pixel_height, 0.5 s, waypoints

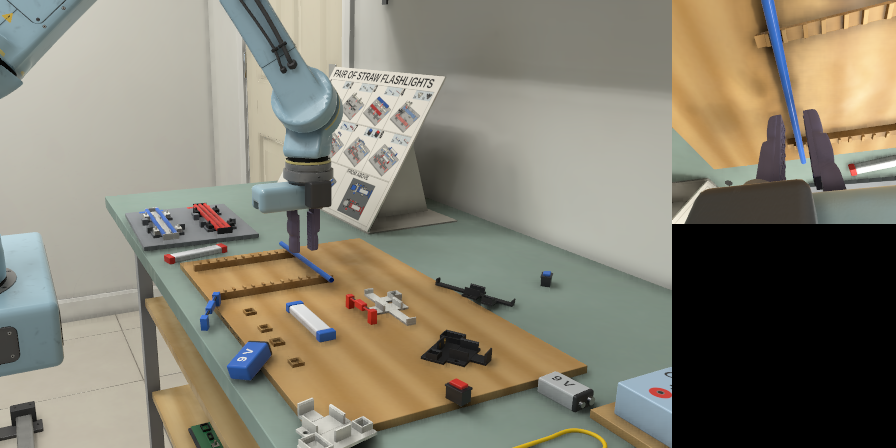R -38 283 922, 0 100 0, -90 0 -45, 17. Base. Camera 333, 0 27 96, 100 0 0

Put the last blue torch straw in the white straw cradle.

R306252033500500500499
